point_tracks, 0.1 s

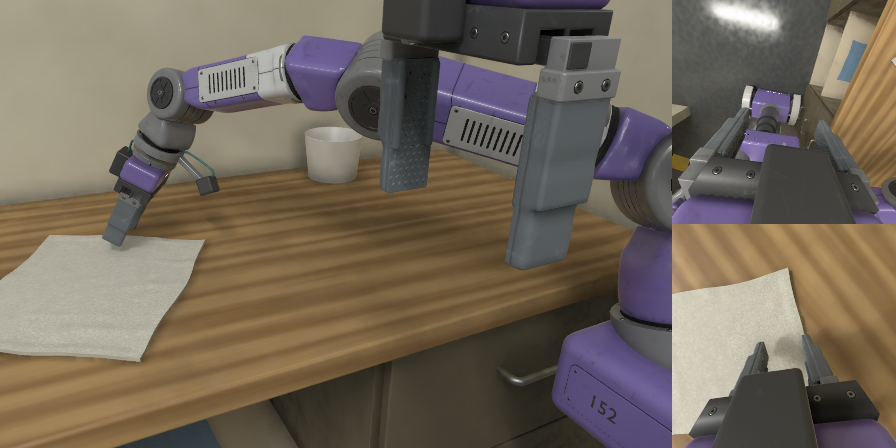R -320 4 854, -50 79 35, 1 -40 92, 50. L 65 -13 292, -3 92 40, -47 -36 81, 94. Camera 387, 3 -92 -40
0: (152.0, 159.0, 0.812)
1: (112.3, 235.6, 0.822)
2: (129.1, 216.8, 0.887)
10: (494.9, -65.4, 0.244)
11: (399.3, 165.4, 0.338)
12: (546.8, 240.4, 0.246)

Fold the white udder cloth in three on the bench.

0: (152.6, 162.7, 0.817)
1: (113.0, 238.8, 0.826)
2: (129.7, 219.8, 0.891)
10: (495.6, -66.1, 0.244)
11: (399.7, 165.0, 0.338)
12: (547.4, 239.8, 0.246)
